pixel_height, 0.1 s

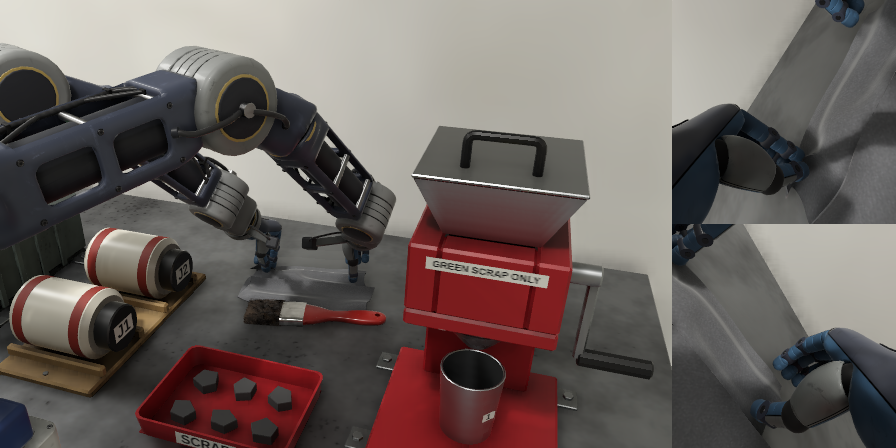R 35 552 929, 1 99 14, -1 -14 99, 35, tips 13 16 104, 18 63 105, 3 63 105, -10 64 102. L -115 562 960, 1 99 11, -42 10 -90, 0, tips 13 -30 105, 18 -42 105, 3 -42 105, -11 -38 102. Camera 580, 0 45 89, 100 -1 0

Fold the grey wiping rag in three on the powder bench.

R352260041500500500499t500500500i500500500m500500500r500499500 L268262018t501487495i499507497m501503498r500499500
